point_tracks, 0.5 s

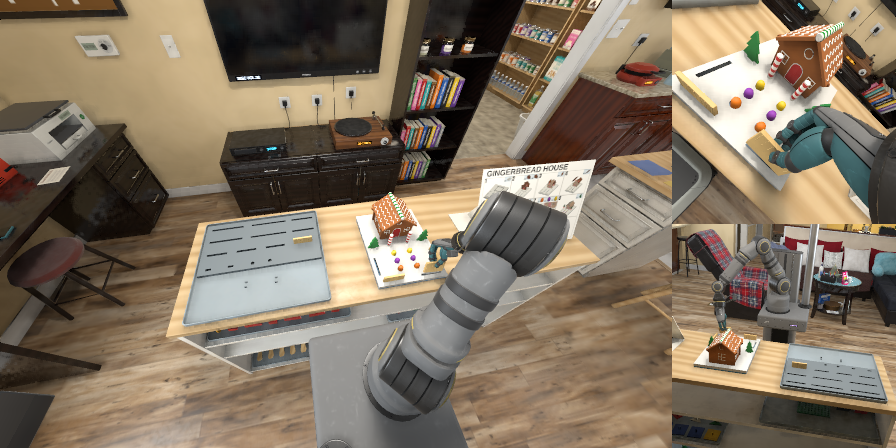R 325 126 738, -8 85 52, -26 -52 81, 2, tips 12 29 104, 20 44 105, 5 44 105. Base. Camera 1554, 0 -65 -76
0: (446.3, 231.1, 0.675)
1: (436.2, 263.8, 0.729)
2: (432.0, 259.3, 0.747)
3: (0.012, 0.029, 0.104)
4: (0.020, 0.044, 0.105)
5: (0.005, 0.044, 0.105)
base: (0.000, 0.000, 0.000)

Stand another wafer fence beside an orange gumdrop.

0: (445.6, 231.3, 0.675)
1: (435.4, 263.7, 0.730)
2: (431.5, 259.6, 0.746)
3: (0.014, 0.042, 0.100)
4: (0.019, 0.039, 0.103)
5: (0.005, 0.037, 0.102)
